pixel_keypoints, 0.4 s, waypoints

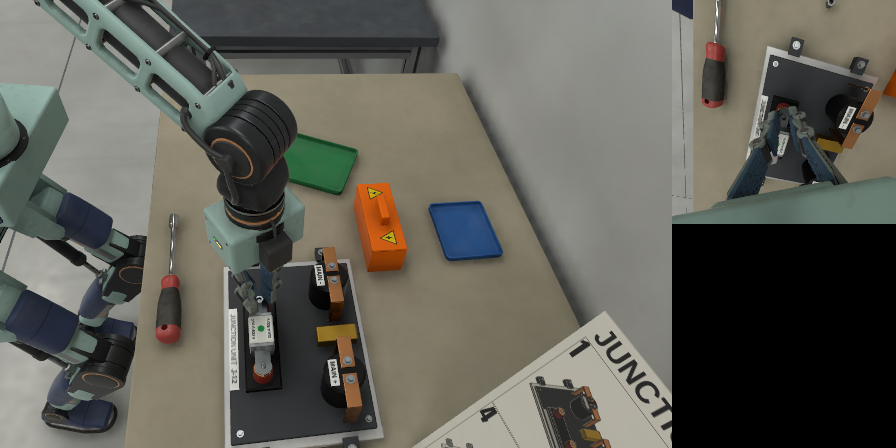R -104 95 691, -9 62 78, 78 -43 44, 16. Camera 674, 9 -63 -77

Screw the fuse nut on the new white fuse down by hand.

R420524500416609505429597495
